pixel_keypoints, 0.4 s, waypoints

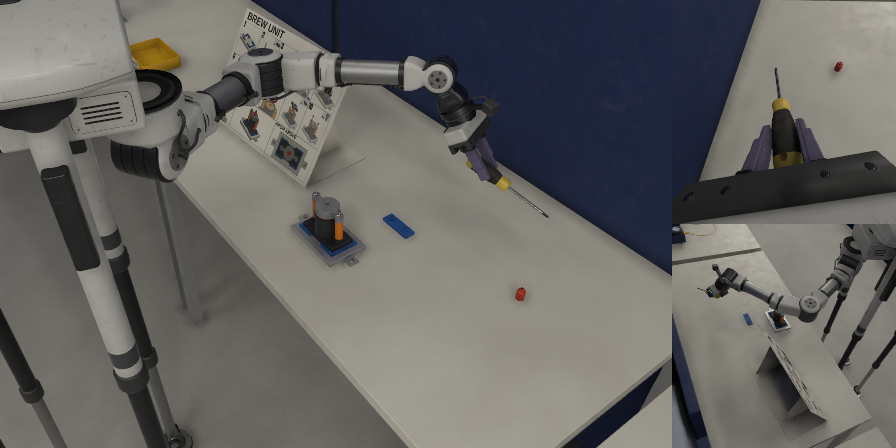R 315 -114 1393, 49 81 31, -51 56 -65, 33. Base. Camera 988, 0 -75 -66

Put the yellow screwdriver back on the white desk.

R645383568682444535677451551 B500500500
